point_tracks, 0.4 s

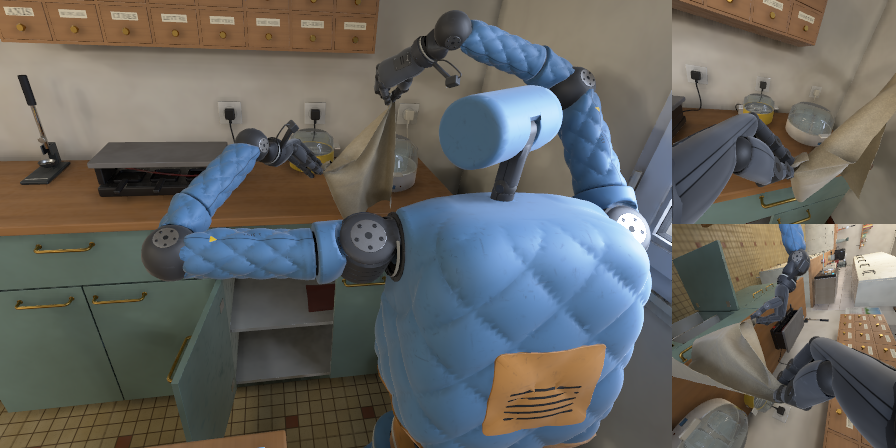R 133 -312 948, 1 24 97, -99 12 -2, 0, tips 16 39 125, 24 52 126, 6 49 125, -13 48 121. L -48 -148 999, 72 48 50, 16 59 -79, 0, tips 15 -39 125, 24 -51 125, 6 -47 124, -13 -48 121. Camera 1462, 5 -86 -51
0: (395.8, 66.0, 0.831)
1: (393.0, 96.3, 0.948)
2: (384.9, 97.2, 0.948)
3: (0.016, 0.039, 0.125)
4: (0.024, 0.052, 0.126)
5: (0.006, 0.049, 0.125)
6: (-0.013, 0.048, 0.121)
10: (280.4, 138.8, 0.939)
11: (317.2, 168.0, 0.991)
12: (316.2, 164.4, 1.007)
13: (0.015, -0.039, 0.125)
14: (0.024, -0.051, 0.125)
15: (0.006, -0.047, 0.124)
16: (-0.013, -0.048, 0.121)

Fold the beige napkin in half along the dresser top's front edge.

3: (0.019, 0.056, 0.119)
4: (0.023, 0.041, 0.122)
5: (0.006, 0.043, 0.123)
6: (-0.012, 0.048, 0.121)
10: (277.6, 140.7, 0.941)
11: (316.4, 171.6, 0.979)
12: (314.0, 162.2, 1.020)
13: (0.017, -0.021, 0.124)
14: (0.026, -0.072, 0.125)
15: (0.006, -0.070, 0.125)
16: (-0.015, -0.071, 0.121)
